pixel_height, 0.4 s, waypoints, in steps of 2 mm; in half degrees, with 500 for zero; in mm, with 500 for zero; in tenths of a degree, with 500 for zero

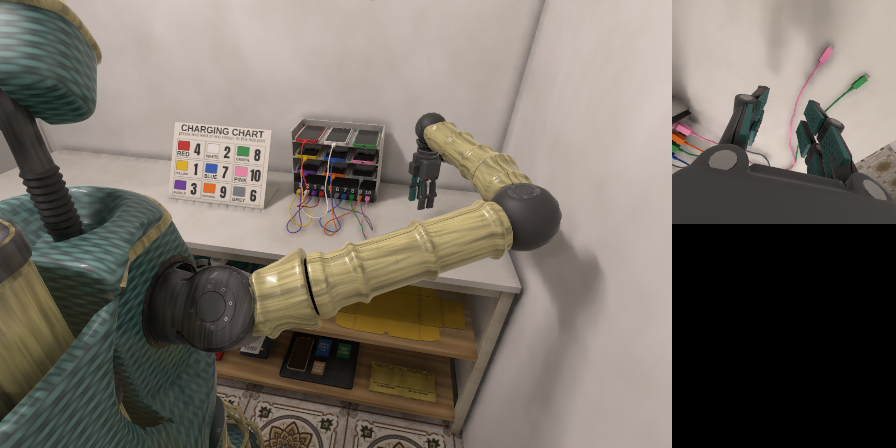R 286 538 1004, 3 100 1, 29 0 -96, 48. Base. Camera 1392, 1 54 84, 100 -3 0

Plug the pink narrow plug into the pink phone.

R440212406499538502500 B500500500
